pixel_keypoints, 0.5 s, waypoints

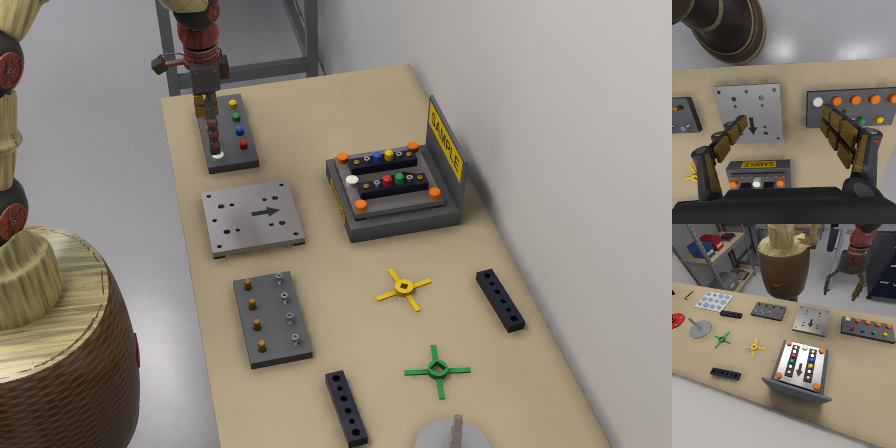R -248 -184 1821, 0 72 69, -23 -67 71, 115. Base. Camera 1298, 0 -72 -69

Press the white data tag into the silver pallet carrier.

R373299562381383575377355547 B500500500
